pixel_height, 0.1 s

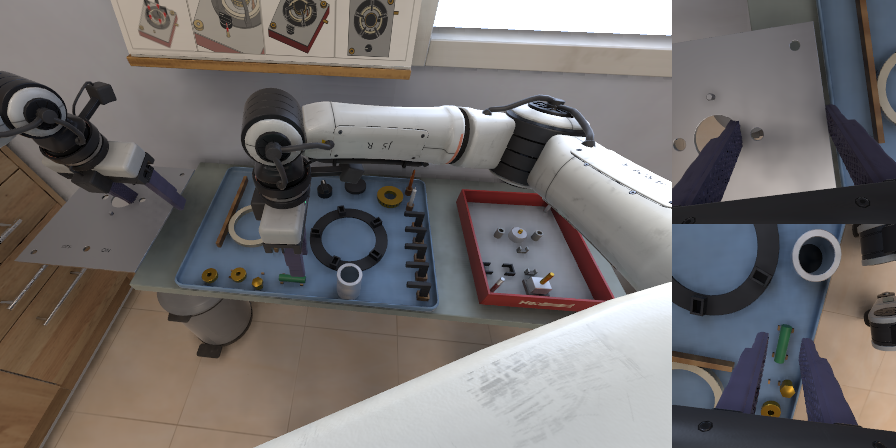R -64 439 266, 0 100 -1, -4 -1 -100, 32. L -351 429 394, 3 95 31, 100 0 -10, 81. Base. Head -20 52. Camera 519, 0 79 62, 100 0 0

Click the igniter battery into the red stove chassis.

R289262067501505501500 L155199091500500501490 B500500500 E500500
